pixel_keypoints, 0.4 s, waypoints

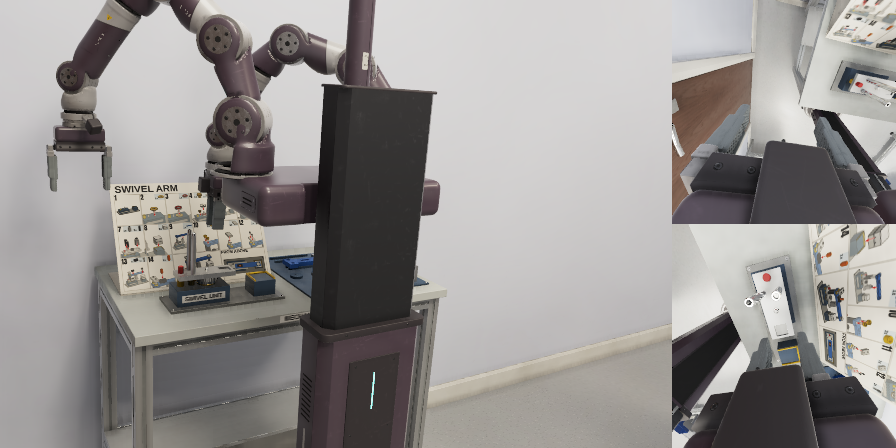R -307 -4 1468, -12 97 20, -47 -23 85, 39. L -548 -85 1242, -7 97 22, 85 -6 52, 94. Base. Camera 551, 7 -97 -23

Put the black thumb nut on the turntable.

R419442548417511546411503545 L243356500274439500216440500 B500500500
